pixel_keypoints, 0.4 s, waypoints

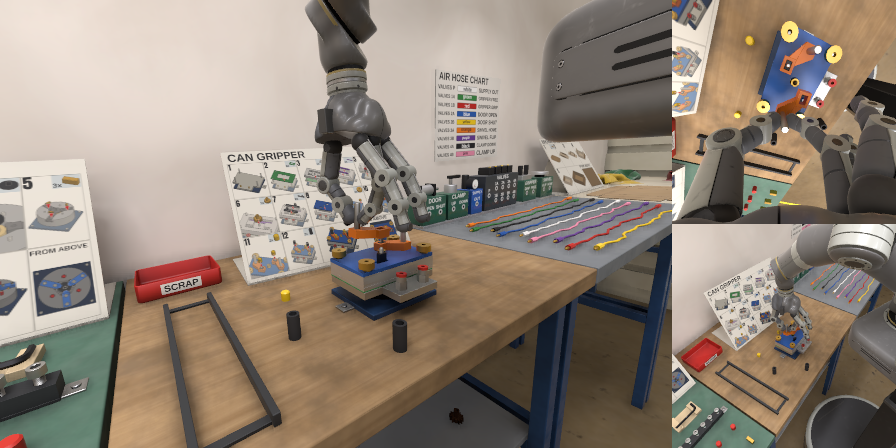R 33 -19 482, 9 98 20, 78 5 -62, 3, tips 0 -15 175, 30 95 176, 0 11 177, -30 95 176. Base. Camera 241, -6 -97 -22

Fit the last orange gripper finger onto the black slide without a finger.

R513373483515490481524492484t500517492i500500500m500474487r500500500 B500500500
